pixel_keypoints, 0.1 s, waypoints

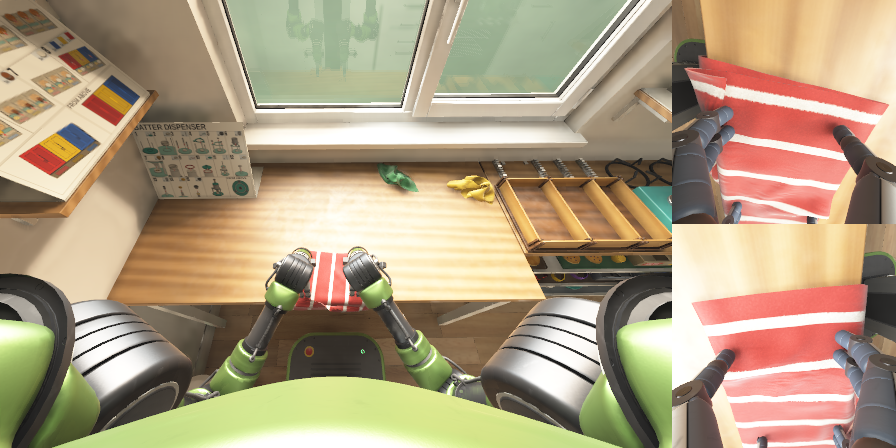R 66 177 775, 0 53 84, -4 84 -53, 110, tips 0 -64 145, 12 63 147, -12 63 147. L -103 181 773, 0 54 84, -3 -84 54, 110, tips 0 64 145, 12 -63 147, -12 -63 147. Base. Head 0 58. Camera 1549, 0 -53 -85

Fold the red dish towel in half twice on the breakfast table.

R521554501518551497518601504t500500500i500500500m500500500 L465560496470556493468606500t500499500i500500500m500500500 B500500500 E501500
